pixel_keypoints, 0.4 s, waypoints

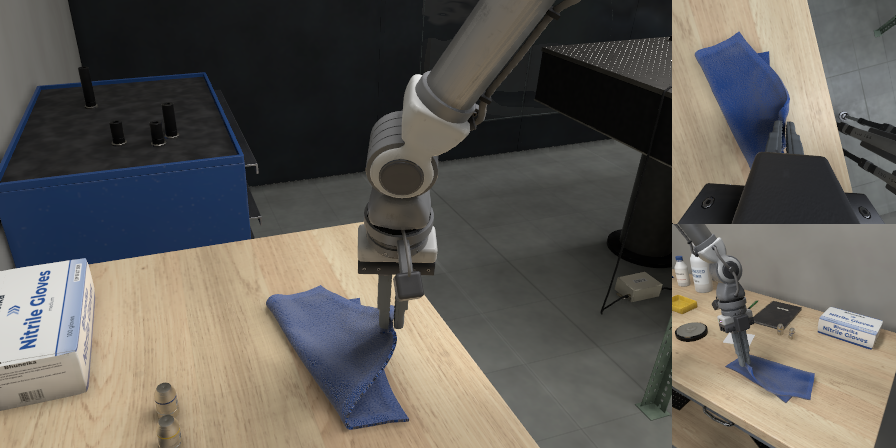R 67 112 710, 2 72 69, 100 2 -5, 5. Camera 518, 0 -88 -48

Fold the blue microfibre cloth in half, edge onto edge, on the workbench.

R563534494547637496572640493
